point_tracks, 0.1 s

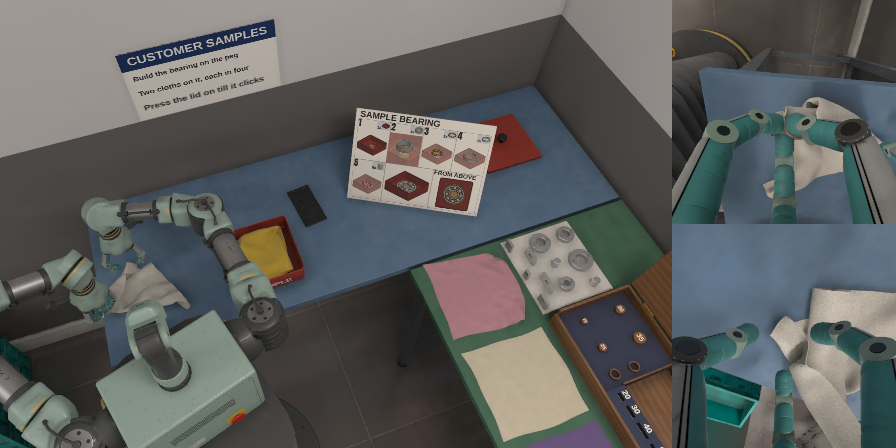R -616 101 1716, -1 53 85, 32 80 -50, 52, tips 0 -34 147, 30 18 147, -30 17 147. L -638 235 1576, -6 54 84, -82 -50 27, 2, tips 0 10 144, 7 -3 143, -8 -4 143. Base. Camera 1560, 1 -54 -84
0: (113.1, 236.3, 1.614)
1: (124.4, 247.0, 1.734)
2: (127.8, 267.5, 1.698)
3: (0.000, -0.034, 0.147)
4: (0.030, 0.018, 0.147)
5: (-0.030, 0.017, 0.147)
10: (86.0, 290.4, 1.475)
11: (96.5, 307.7, 1.579)
12: (102.3, 312.1, 1.573)
13: (0.000, 0.010, 0.144)
14: (0.007, -0.003, 0.143)
15: (-0.008, -0.004, 0.143)
base: (0.000, 0.000, 0.000)

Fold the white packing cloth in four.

0: (112.8, 237.5, 1.614)
1: (124.9, 249.0, 1.732)
2: (126.7, 267.8, 1.699)
3: (0.000, -0.031, 0.146)
4: (0.026, 0.016, 0.146)
5: (-0.026, 0.015, 0.146)
10: (86.1, 290.4, 1.475)
11: (96.7, 307.9, 1.579)
12: (102.2, 312.0, 1.573)
13: (0.000, -0.002, 0.136)
14: (-0.009, 0.006, 0.132)
15: (0.009, 0.006, 0.131)
